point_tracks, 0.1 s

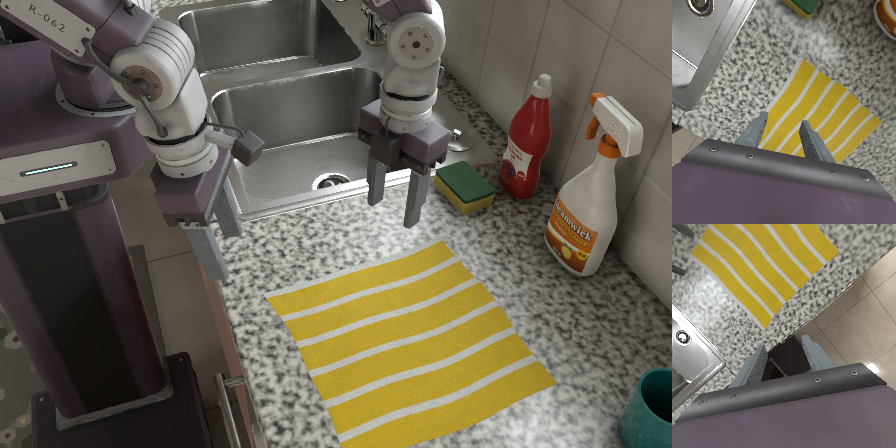R -138 30 795, 13 69 71, -13 72 -68, 60. L 81 -25 904, -4 74 67, 72 48 -49, 55. Camera 753, 1 -72 -70
0: (195.1, 174.8, 0.710)
1: (230.8, 224.1, 0.822)
2: (214.7, 272.5, 0.768)
10: (401.6, 133.9, 0.823)
11: (413.5, 218.0, 0.886)
12: (372.5, 192.8, 0.923)

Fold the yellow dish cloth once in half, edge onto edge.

0: (212.0, 180.4, 0.743)
1: (242.0, 227.4, 0.854)
2: (237.8, 270.5, 0.803)
10: (416.9, 137.3, 0.850)
11: (425.4, 218.1, 0.913)
12: (391.0, 192.4, 0.952)
